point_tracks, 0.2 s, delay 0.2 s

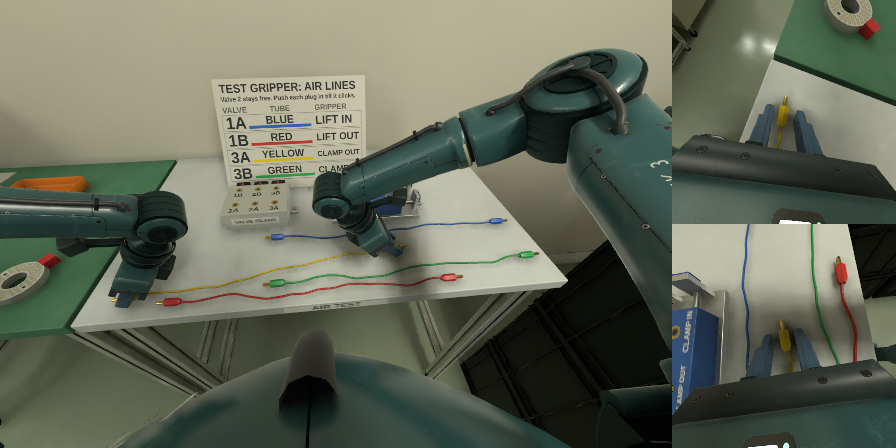R 124 44 542, 63 43 65, 22 70 -68, 30. L -383 125 457, -62 65 45, -23 -69 69, 29. Base. Head -4 45. Camera 435, 0 -70 -71
0: (361.1, 218.8, 0.464)
1: (387.7, 234.8, 0.559)
2: (396.3, 252.2, 0.525)
10: (144.4, 252.4, 0.403)
11: (131.1, 279.9, 0.473)
12: (121.8, 303.5, 0.440)
base: (0.000, 0.000, 0.000)
head: (-0.075, 0.789)

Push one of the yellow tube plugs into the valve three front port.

0: (360.9, 221.1, 0.469)
1: (387.3, 236.7, 0.563)
2: (395.9, 254.0, 0.529)
10: (146.3, 254.5, 0.407)
11: (132.9, 281.6, 0.478)
12: (123.9, 305.1, 0.444)
